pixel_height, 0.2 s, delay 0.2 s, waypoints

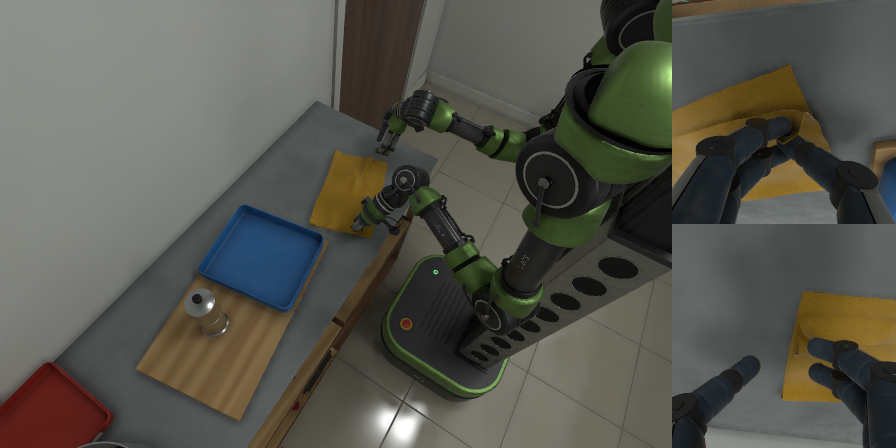R 179 916 861, -34 94 -2, -1 -2 -100, 38, tips 0 -28 146, 12 27 147, -12 27 147. L 105 942 580, -25 93 26, -69 2 -72, 0, tips 0 3 145, 12 -3 147, -12 1 146. Base. Camera 978, 3 85 52, 100 -4 0

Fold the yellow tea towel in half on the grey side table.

R380143063500500500501t500500500i500500500m500500500 L359222040506500497501t500474483i500522488m500519489 B500500500
